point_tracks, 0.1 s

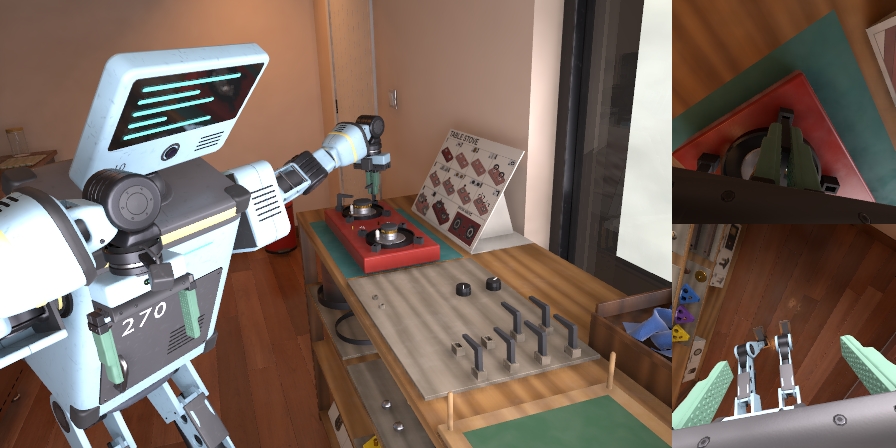R -239 166 696, 8 94 33, -60 31 -74, 110. L 122 -111 1710, 8 94 34, 86 11 -50, 8. Base. Camera 1479, -8 -94 -33
0: (136.3, 265.4, 0.656)
1: (193.9, 325.5, 0.744)
2: (109.9, 373.4, 0.648)
10: (370.3, 152.9, 1.669)
11: (376.1, 189.4, 1.703)
12: (368.6, 188.8, 1.716)
base: (0.000, 0.000, 0.000)

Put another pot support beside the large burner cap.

0: (136.1, 265.4, 0.656)
1: (193.8, 325.5, 0.744)
2: (109.7, 373.4, 0.648)
10: (370.2, 154.0, 1.670)
11: (375.0, 190.4, 1.706)
12: (369.5, 189.9, 1.716)
